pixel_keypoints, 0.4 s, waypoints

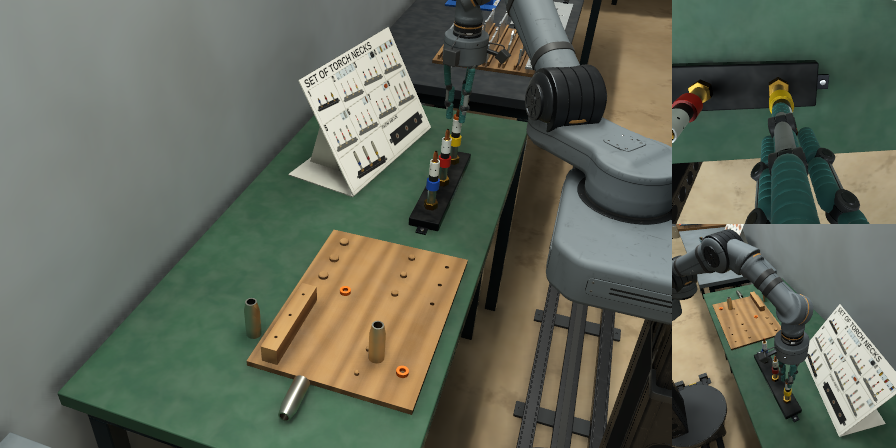R 296 -268 1651, 0 82 58, -35 -54 76, 25. Base. Camera 892, 0 -82 -58

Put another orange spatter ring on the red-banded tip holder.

R625259497627337494615323499 B500500500
